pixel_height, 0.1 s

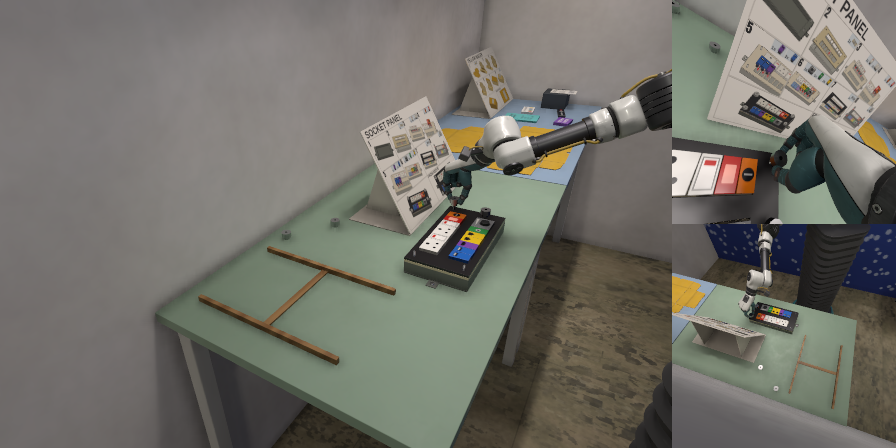R 300 521 1061, 0 100 0, -57 0 82, 10, tips 15 30 124, 15 64 125, 7 45 62, -10 43 56, -22 42 51. Base. Camera 599, -2 48 87, 100 4 0

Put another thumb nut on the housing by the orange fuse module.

R455197077500500500490t501511497i502487496m500500500r500500500l500500500 B500500500
